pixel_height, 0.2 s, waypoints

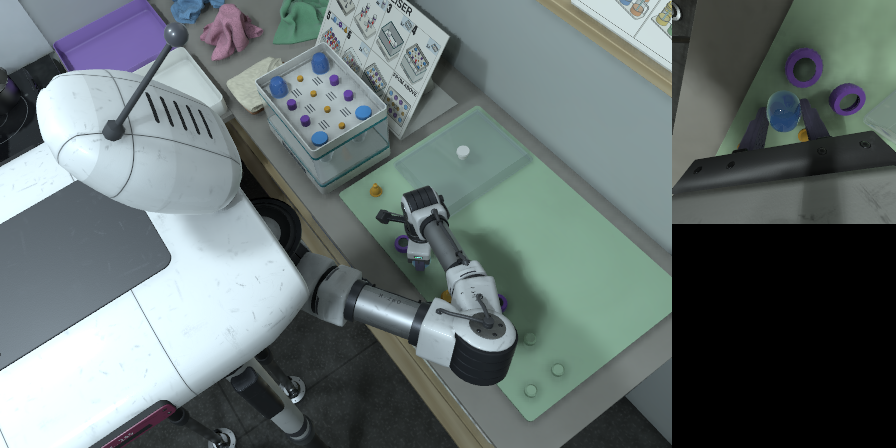R 42 1232 611, 0 100 0, 17 0 98, 44. Base. Camera 1261, -11 86 50, 99 12 0

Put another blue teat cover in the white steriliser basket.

R420255029500500500490 B500500500
